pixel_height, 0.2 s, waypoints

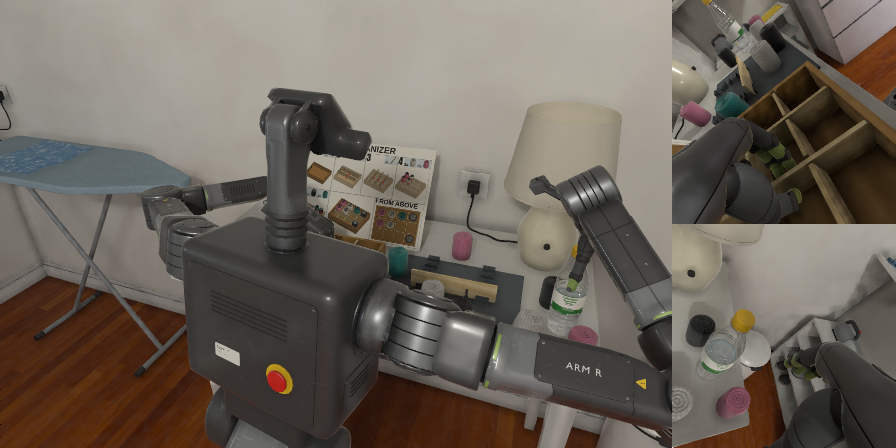R 452 505 693, 0 100 0, 88 0 47, 96, tips 15 -12 123, 21 106 124, 4 106 125, -13 107 122, -28 104 102. L -70 690 1068, 4 100 -7, -90 6 43, 17, tips 15 -31 124, 23 -62 125, 6 -64 126, -10 -40 64, -21 -40 57. Camera 738, -2 48 88, 100 4 0

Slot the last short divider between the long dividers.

Rt500500500 L318256048500500500499t500500500i500500500m500500500r500500502l500500502
